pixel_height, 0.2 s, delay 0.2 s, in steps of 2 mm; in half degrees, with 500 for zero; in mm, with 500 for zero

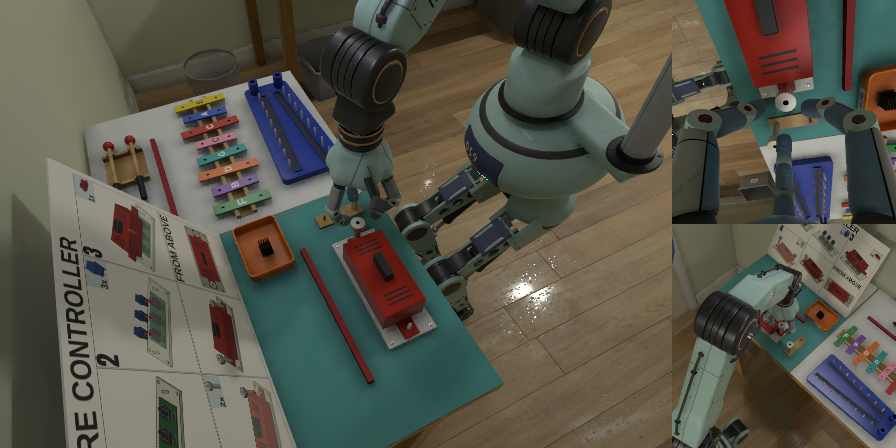R 27 528 419, 0 100 0, -96 0 29, 40, tips 0 -28 146, 24 14 146, -24 14 146. Camera 1420, -1 81 59, 100 1 0

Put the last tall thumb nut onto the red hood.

R356201446500468500499t500500500i500500500m500500500
